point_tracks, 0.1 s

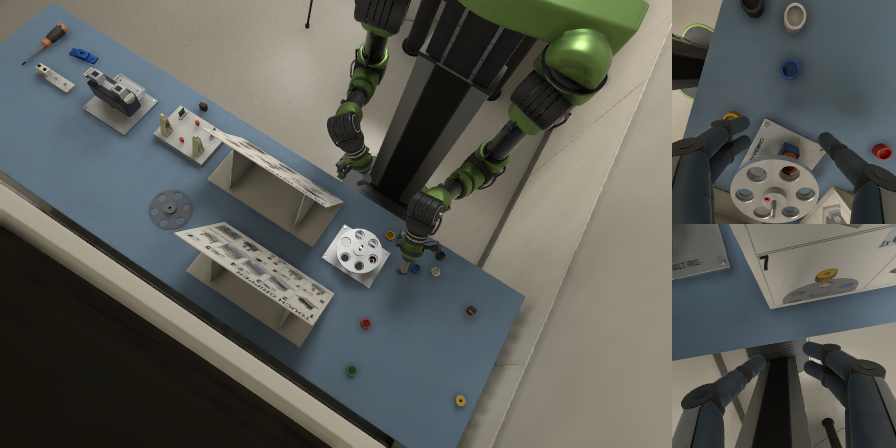R 53 -151 1384, -11 34 93, -79 -60 13, 41, tips 0 -29 146, 12 29 146, -12 29 146. L 197 99 1303, -12 33 94, -16 92 -35, 74, tips 0 47 146, 12 -45 147, -12 -44 147. Base. Camera 1328, 11 -34 -93
0: (357.4, 158.6, 1.272)
1: (358.9, 182.0, 1.380)
2: (344.0, 170.9, 1.388)
3: (0.000, -0.029, 0.146)
4: (0.012, 0.029, 0.146)
5: (-0.012, 0.029, 0.146)
10: (410.9, 244.1, 1.190)
11: (398.0, 270.2, 1.286)
12: (401.4, 240.9, 1.319)
13: (0.000, 0.047, 0.146)
14: (0.012, -0.045, 0.147)
15: (-0.012, -0.044, 0.147)
base: (0.000, 0.000, 0.000)

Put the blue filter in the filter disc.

0: (357.3, 158.7, 1.272)
1: (358.9, 182.0, 1.380)
2: (343.9, 170.9, 1.388)
3: (0.000, -0.030, 0.145)
4: (0.012, 0.028, 0.147)
5: (-0.012, 0.028, 0.147)
10: (428.0, 250.1, 1.211)
11: (415.6, 272.5, 1.310)
12: (416.0, 249.7, 1.336)
13: (0.000, 0.036, 0.146)
14: (0.012, -0.033, 0.147)
15: (-0.012, -0.032, 0.147)
